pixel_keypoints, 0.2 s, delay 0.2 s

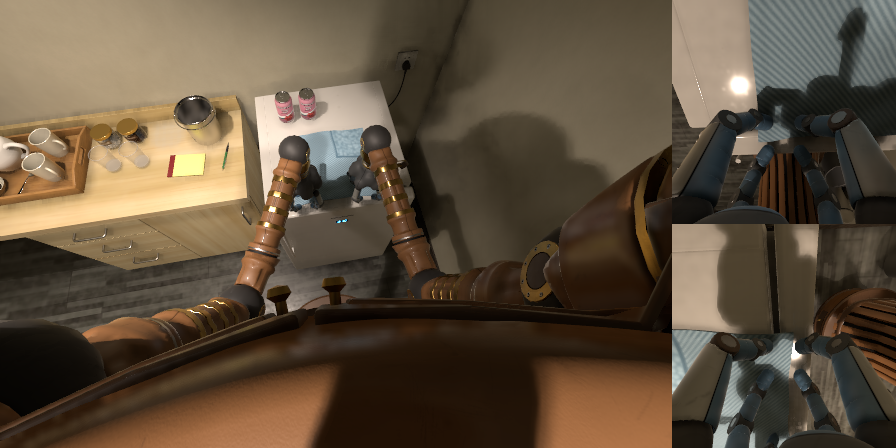R 108 -122 1038, 0 36 93, -60 74 -29, 50, tips 0 -35 179, 35 0 179, 0 35 179, -35 0 179. L -109 -90 1026, 0 36 93, 60 -74 29, 50, tips 0 35 179, 35 0 179, 0 -35 179, -35 0 179. Camera 1793, 0 -37 -93

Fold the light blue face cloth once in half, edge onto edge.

R532423504533440502524458505t500502500i497500500m500497500r502500500 L465437503474453502463471505t500498500i498500500m500503500r503500500
